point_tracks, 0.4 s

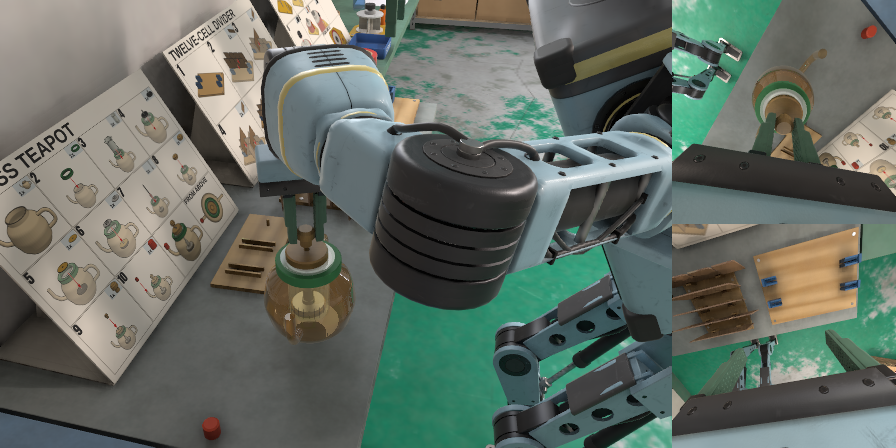R 119 -407 1153, 0 82 58, 23 -56 79, 110. L -40 10 752, 0 81 58, -98 10 -14, 24. Base. Camera 1409, 0 -82 -58
0: (397.9, -44.1, 1.084)
1: (389.3, 30.3, 1.102)
2: (398.6, 11.9, 1.205)
10: (301.7, 149.0, 0.682)
11: (288.0, 232.1, 0.749)
12: (321.0, 228.7, 0.755)
base: (0.000, 0.000, 0.000)

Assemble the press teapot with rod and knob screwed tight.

0: (397.7, -44.3, 1.084)
1: (389.1, 30.1, 1.101)
2: (398.4, 11.7, 1.205)
10: (301.1, 152.3, 0.684)
11: (298.5, 230.2, 0.759)
12: (309.9, 236.0, 0.749)
